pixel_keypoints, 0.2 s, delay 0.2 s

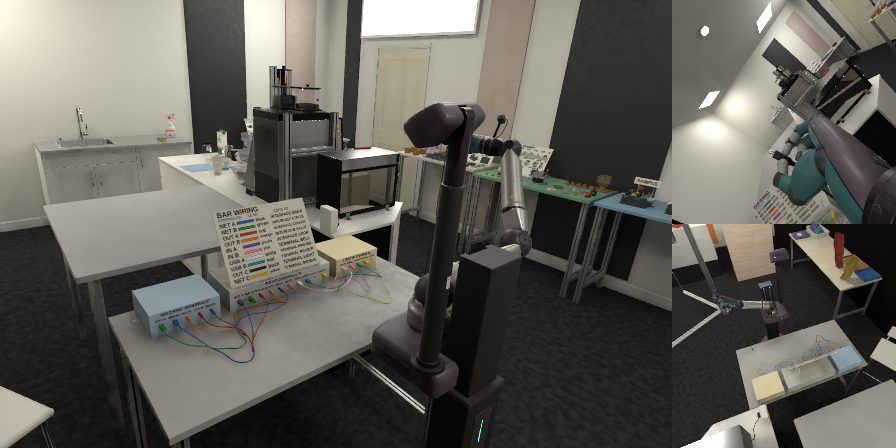R 405 -324 1584, -100 -3 -6, -4 -35 94, 1, tips 18 34 106, 19 56 108, 7 45 62, -10 43 56, -22 42 50. Base. Camera 901, 4 -94 -34

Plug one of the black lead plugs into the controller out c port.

R613393510582392513582391507t500506497i501493495m500500500r500500500l500500500 B500500500
